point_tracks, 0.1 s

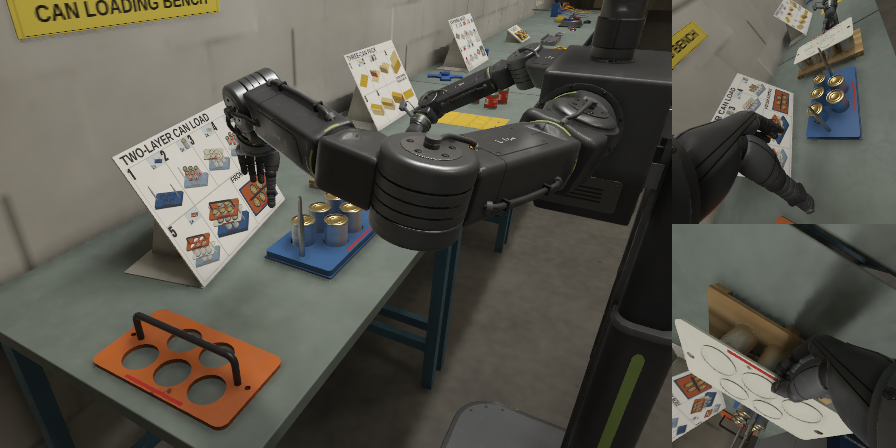R 158 -213 1400, -70 35 -62, 0 88 48, 1, tips 13 32 105, 20 46 106, 5 46 106, -8 34 55, -18 33 50. L -114 -59 820, 1 87 49, 20 47 -86, 81, tips 13 10 103, 18 -89 104, 3 -90 105, -11 -90 102, -24 -88 86. Base. Camera 587, -1 -87 -49
0: (414.7, 139.1, 1.475)
1: (389.9, 145.4, 1.395)
2: (389.6, 152.4, 1.405)
3: (0.013, 0.032, 0.105)
4: (0.020, 0.046, 0.106)
5: (0.005, 0.046, 0.106)
6: (-0.008, 0.034, 0.055)
7: (-0.018, 0.033, 0.050)
10: (262.1, 118.4, 0.761)
11: (270.4, 200.9, 0.777)
12: (265.3, 176.3, 0.863)
13: (0.013, 0.010, 0.103)
14: (0.018, -0.089, 0.104)
15: (0.003, -0.090, 0.105)
16: (-0.011, -0.090, 0.102)
17: (-0.024, -0.088, 0.086)
base: (0.000, 0.000, 0.000)

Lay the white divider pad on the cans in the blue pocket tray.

0: (415.0, 137.8, 1.473)
1: (390.2, 144.3, 1.393)
2: (389.8, 150.9, 1.403)
3: (0.013, 0.042, 0.101)
4: (0.019, 0.041, 0.104)
5: (0.005, 0.043, 0.103)
6: (-0.008, 0.034, 0.056)
10: (262.2, 118.3, 0.761)
11: (270.5, 200.9, 0.776)
12: (265.3, 176.3, 0.863)
